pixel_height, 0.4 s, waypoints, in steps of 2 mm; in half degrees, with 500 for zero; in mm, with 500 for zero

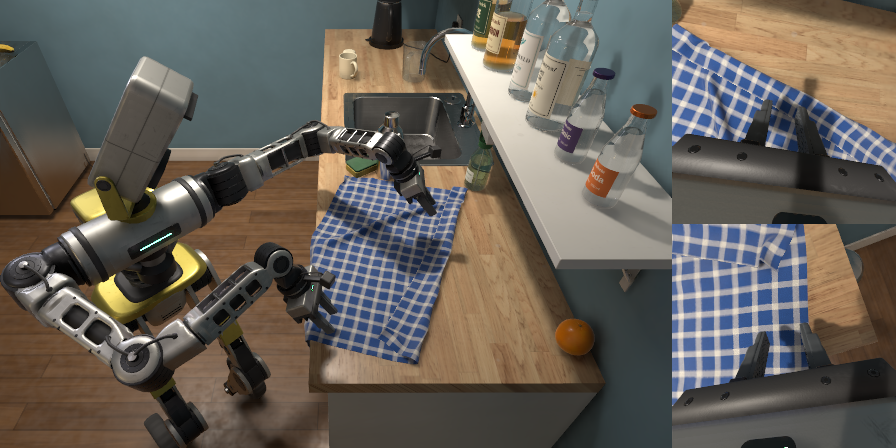R -13 813 574, 52 85 -6, -11 0 -99, 40. L 248 742 876, 58 81 -6, -10 0 -100, 30. Camera 1775, 0 68 74, 100 0 0

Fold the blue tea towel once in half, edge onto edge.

R328322464500503499500 L416236508499516497500
